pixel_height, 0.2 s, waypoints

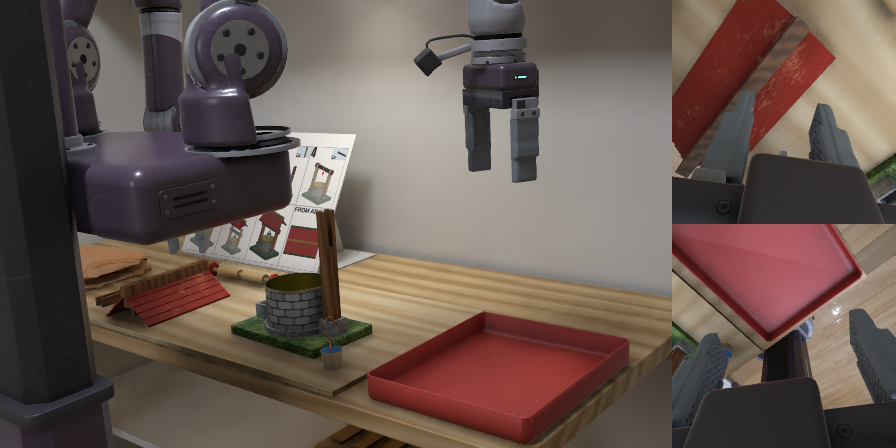R 190 165 1007, 0 100 0, 33 0 -94, 94. L -286 342 1445, 4 99 14, 99 -1 -16, 44. Base. Camera 460, -1 22 98, 100 7 0

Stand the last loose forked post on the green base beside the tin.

R500165294 L170247105520518496500 B500500500
